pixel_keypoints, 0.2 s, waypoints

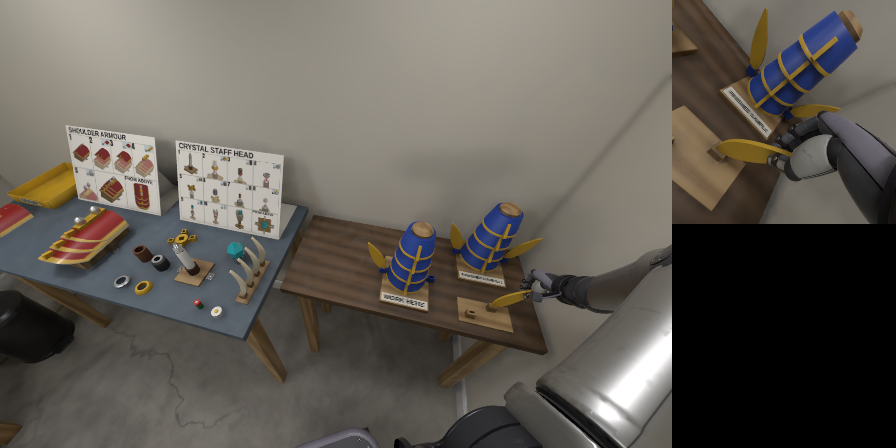R 516 187 679, -3 69 73, 24 -70 67, 0, tips 13 32 104, 19 44 105, 5 44 105, -8 34 49. Base. Head -15 46. Camera 746, 0 -69 -72

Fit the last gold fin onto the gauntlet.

R721559484692603485690593486t506538475i496482490m498480486r500501498 B500500500
